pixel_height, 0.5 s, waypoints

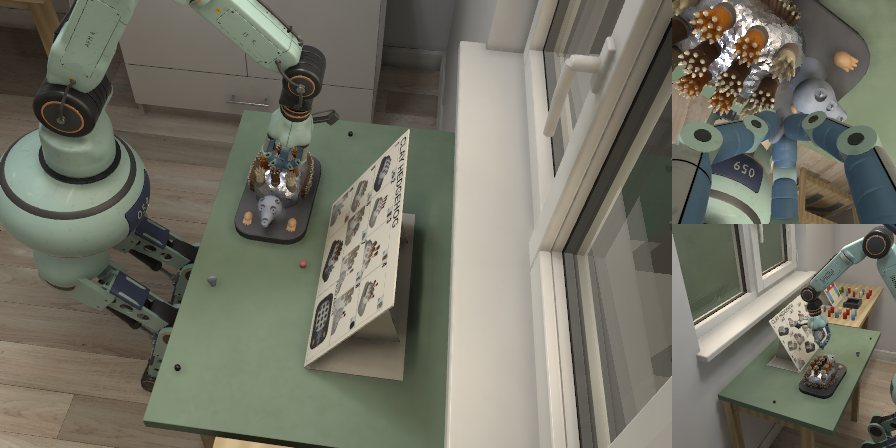R -90 1038 1006, -20 98 6, -13 4 -99, 3, tips 0 -11 146, 6 4 146, -8 5 145. Base. Camera 1210, 2 78 63, 100 -2 0

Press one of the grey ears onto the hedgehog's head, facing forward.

R278189122502497505497t500513493i490487491m509491494 B500500500
